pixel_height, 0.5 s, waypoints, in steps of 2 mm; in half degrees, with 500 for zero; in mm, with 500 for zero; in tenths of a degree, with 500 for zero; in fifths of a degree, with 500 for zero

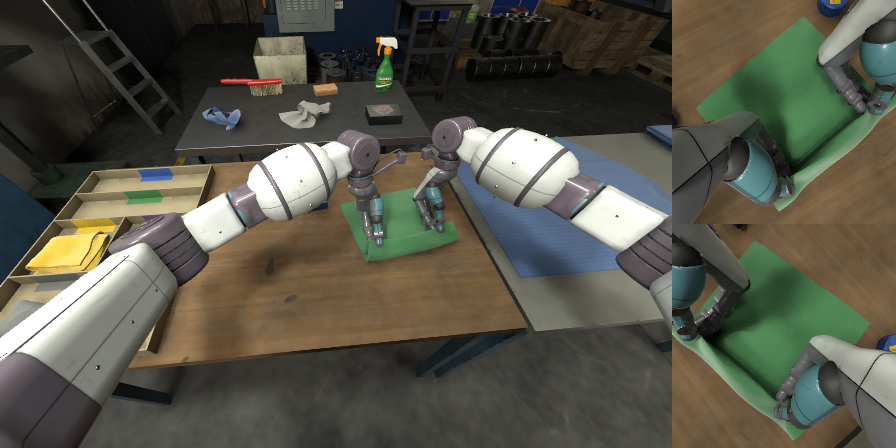R 287 568 459, 22 60 -77, -32 79 53, 0, tips 20 44 154, 26 64 154, 6 61 153. L 116 567 412, 20 60 -77, -1 -79 -62, 0, tips 21 -42 154, 26 -63 154, 5 -62 153. Base. Head -6 50. Camera 1407, 0 77 64, 100 0 0

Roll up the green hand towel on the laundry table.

R433224419500501501500t504533487i503481492m501492496 L376236419500500499499t504466487i503519492m501508496 B500500500
